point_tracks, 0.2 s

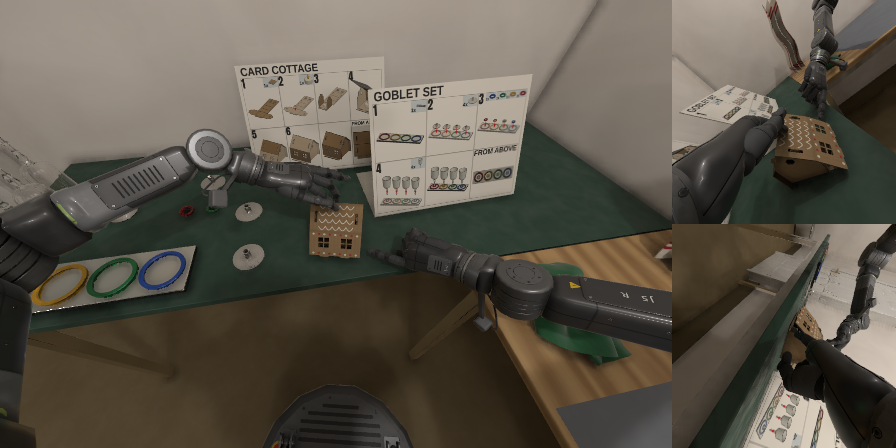R 174 37 543, -3 -43 90, -100 6 0, 0, tips 33 78 95, 27 142 99, 5 40 64, -10 38 59, -22 37 55. L -56 -32 525, 34 57 75, -93 30 19, 0, tips 53 -100 82, 30 -102 125, 4 -105 126, -18 -144 98, -40 -122 87. Base. Head 3 40. Camera 472, -1 -64 -77
0: (430.3, 270.6, 0.435)
1: (414.1, 238.9, 0.543)
2: (405.5, 239.4, 0.543)
3: (0.033, 0.078, 0.095)
4: (0.027, 0.142, 0.099)
5: (0.005, 0.040, 0.064)
6: (-0.010, 0.038, 0.059)
7: (-0.022, 0.037, 0.055)
10: (283.4, 168.7, 0.435)
11: (306.2, 210.0, 0.527)
12: (314.3, 207.2, 0.523)
13: (0.053, -0.100, 0.082)
14: (0.030, -0.102, 0.125)
15: (0.004, -0.105, 0.126)
16: (-0.018, -0.144, 0.098)
17: (-0.040, -0.122, 0.087)
base: (0.000, 0.000, 0.000)
head: (0.053, 0.699)

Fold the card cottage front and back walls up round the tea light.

0: (421.9, 274.3, 0.448)
1: (407.9, 239.0, 0.552)
2: (399.5, 239.4, 0.551)
4: (0.027, 0.141, 0.100)
6: (-0.010, 0.038, 0.058)
10: (283.9, 169.3, 0.437)
11: (306.2, 210.4, 0.529)
12: (314.3, 207.6, 0.525)
13: (0.053, -0.101, 0.082)
14: (0.029, -0.101, 0.126)
15: (0.001, -0.098, 0.126)
17: (-0.039, -0.123, 0.085)
